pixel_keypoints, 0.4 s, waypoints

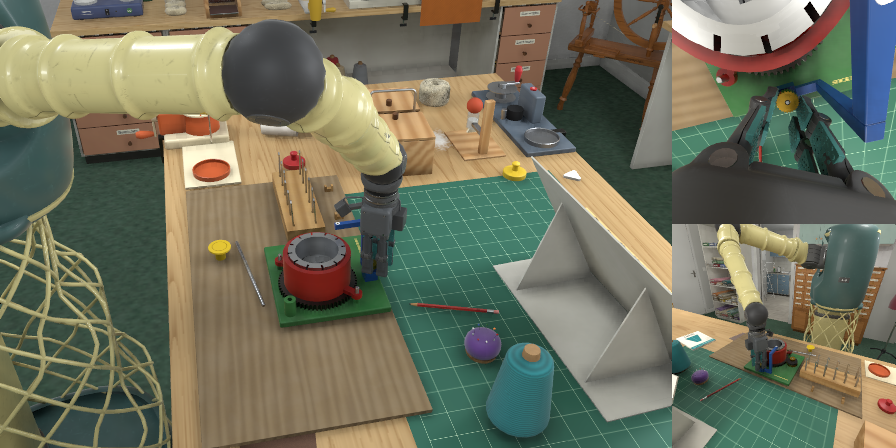R 82 73 1348, 0 81 58, 33 -55 77, 26. Base. Camera 919, 0 -81 -58

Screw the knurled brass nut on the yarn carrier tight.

R541480498532562502544548493 B500500500
